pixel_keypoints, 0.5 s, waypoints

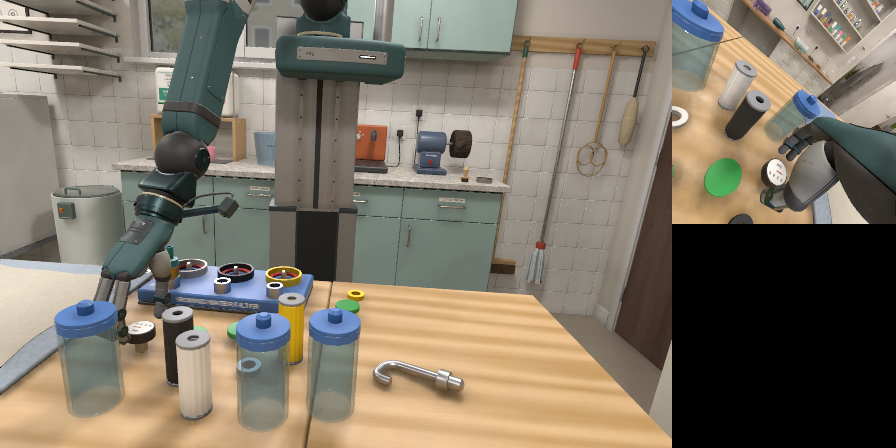R -261 130 537, -5 96 26, -34 23 -91, 53, tips 15 13 124, 21 80 125, 4 81 125. Base. Camera 325, 5 -96 -26

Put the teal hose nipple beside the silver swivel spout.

R310427578336539572293564576t501500500i500501500m500501500 B500500500
